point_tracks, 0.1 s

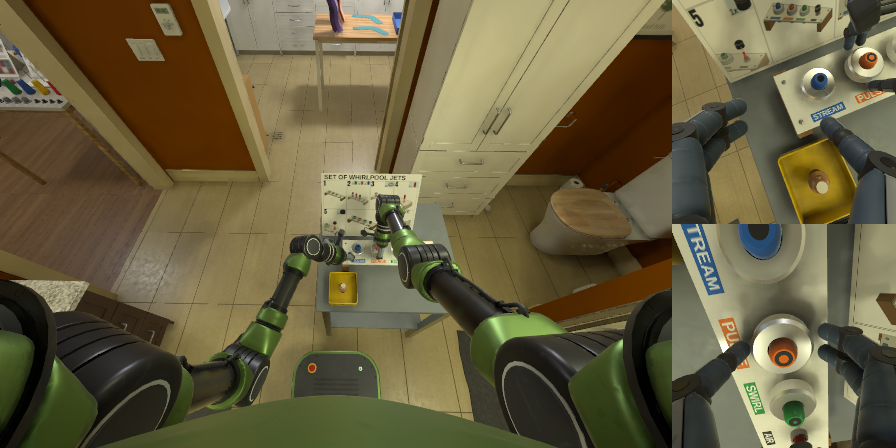R 179 101 1032, 0 49 87, 8 -87 48, 64, tips 0 -41 145, 12 40 146, -12 40 147. L 14 96 932, 19 -2 98, 88 45 -16, 69, tips 0 44 146, 12 -43 147, -12 -43 147. Base. Camera 1005, 0 -54 -84
0: (381.9, 234.2, 0.927)
1: (377.1, 256.1, 1.012)
2: (377.0, 237.9, 1.052)
3: (0.000, -0.041, 0.145)
4: (0.012, 0.040, 0.146)
5: (-0.012, 0.040, 0.147)
10: (332.5, 252.4, 0.814)
11: (349.1, 253.4, 0.925)
12: (328.6, 242.6, 0.939)
13: (0.000, 0.044, 0.146)
14: (0.012, -0.043, 0.147)
15: (-0.012, -0.043, 0.147)
base: (0.000, 0.000, 0.000)

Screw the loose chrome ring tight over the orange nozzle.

0: (382.7, 234.0, 0.927)
1: (382.7, 255.0, 1.014)
2: (371.7, 239.0, 1.049)
10: (332.6, 252.5, 0.814)
11: (349.2, 253.4, 0.924)
12: (328.6, 242.6, 0.939)
